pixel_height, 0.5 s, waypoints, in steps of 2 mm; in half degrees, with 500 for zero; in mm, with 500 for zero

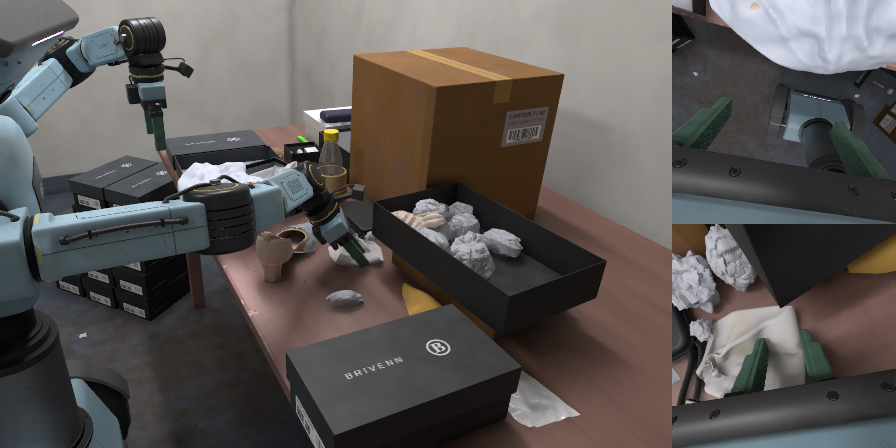R 64 589 995, 58 81 8, 13 0 -99, 36. L -383 385 1142, 0 100 0, 43 0 -90, 110. Camera 1268, 1 46 89, 100 -2 0

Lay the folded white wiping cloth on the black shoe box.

R359256338500500500490 L155135442
